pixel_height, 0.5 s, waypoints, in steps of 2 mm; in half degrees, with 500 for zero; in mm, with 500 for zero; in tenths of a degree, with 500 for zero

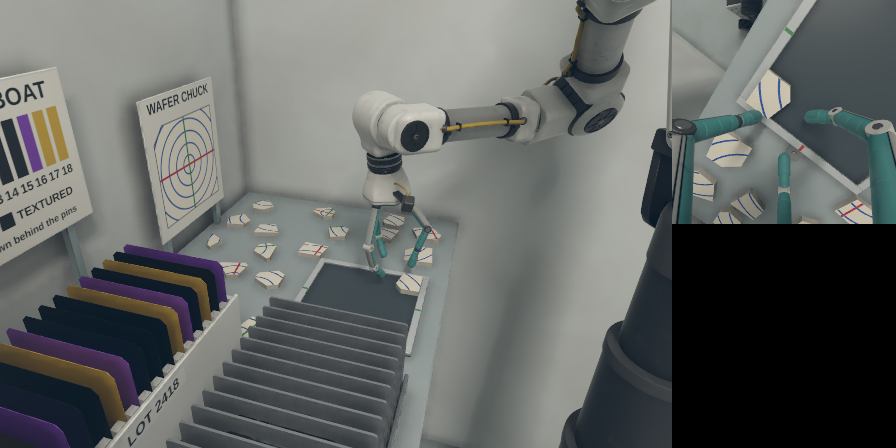R 114 493 781, 13 99 7, -98 12 17, 58, tips 0 -36 200, 30 17 200, -31 18 200. Base. Camera 1337, 1 47 88, 100 -1 0

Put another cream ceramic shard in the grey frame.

R329238423506597512501t500500500i501501500m500500500 B500500500
